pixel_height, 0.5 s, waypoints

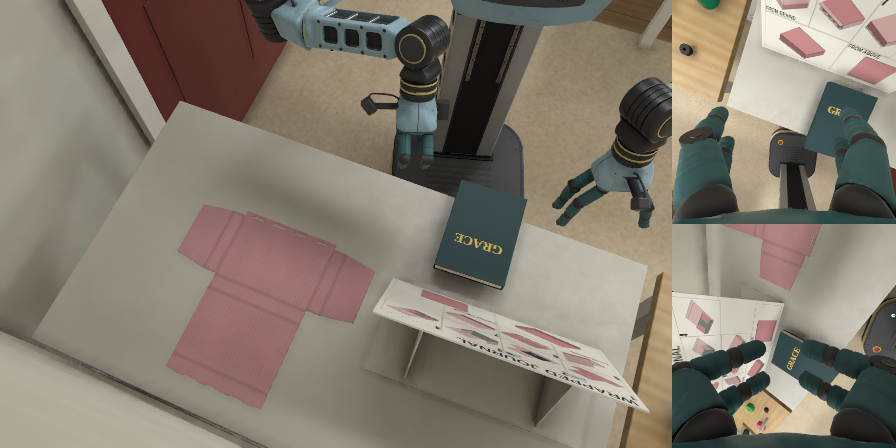R 107 907 510, -2 88 -47, 3 47 88, 30, tips 19 -24 110, 19 22 110, -19 22 110, -19 -22 110. L 418 906 414, -1 97 -26, -100 0 4, 112, tips 19 66 131, 19 -66 131, -19 -66 131, -19 66 131. Base. Camera 1155, -3 92 40, 100 3 0

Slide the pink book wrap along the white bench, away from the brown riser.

R413164249500500500509t500496502i500506501m500505501r500494501 L602211249500500500500i500500500 B505484488
